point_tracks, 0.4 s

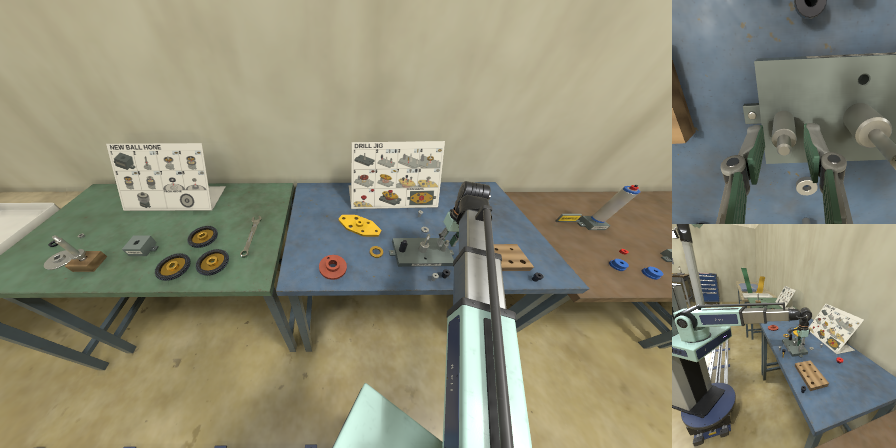R 419 69 847, 0 71 71, -100 0 -1, 36. Base. Camera 716, 0 -70 -71
0: (458.3, 218.4, 0.762)
1: (453.2, 241.2, 0.847)
2: (438.5, 241.3, 0.847)
base: (0.000, 0.000, 0.000)

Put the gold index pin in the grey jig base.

0: (469.4, 212.9, 0.708)
1: (461.3, 237.4, 0.795)
2: (448.5, 238.4, 0.791)
